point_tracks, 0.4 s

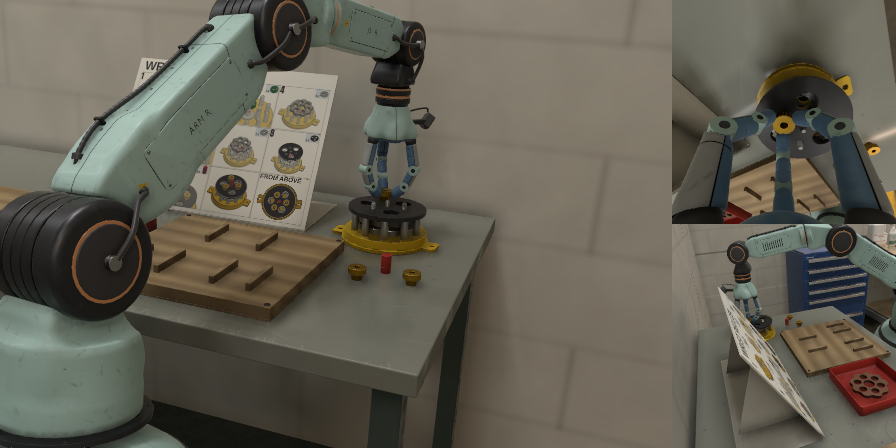R 88 -63 1258, -6 95 31, 15 31 -94, 22, tips 0 -19 146, 16 11 146, -17 9 146. Base. Camera 409, 6 -95 -31
0: (390.0, 119.9, 1.222)
1: (382.1, 184.2, 1.278)
2: (387.1, 190.5, 1.239)
3: (0.000, -0.019, 0.146)
4: (0.016, 0.011, 0.146)
5: (-0.017, 0.009, 0.146)
base: (0.000, 0.000, 0.000)

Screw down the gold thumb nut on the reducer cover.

0: (390.1, 119.7, 1.221)
1: (389.0, 183.9, 1.281)
2: (380.0, 190.3, 1.236)
3: (0.000, -0.024, 0.146)
4: (0.020, 0.013, 0.147)
5: (-0.022, 0.011, 0.147)
